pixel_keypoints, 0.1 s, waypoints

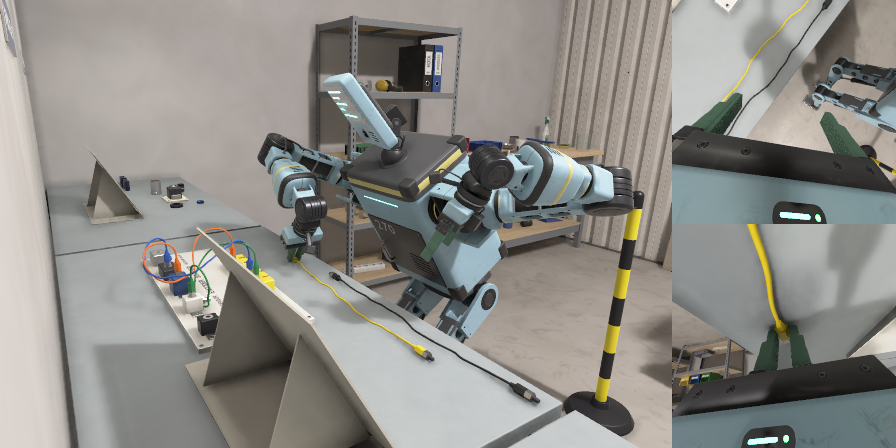R -127 100 1429, -28 68 67, -86 13 -49, 17. L 223 50 1028, -40 78 49, 54 -23 81, 110. Base. Camera 1354, 1 -96 -27

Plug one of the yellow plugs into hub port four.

R467508500461547497454548503 L629467501 B500500500
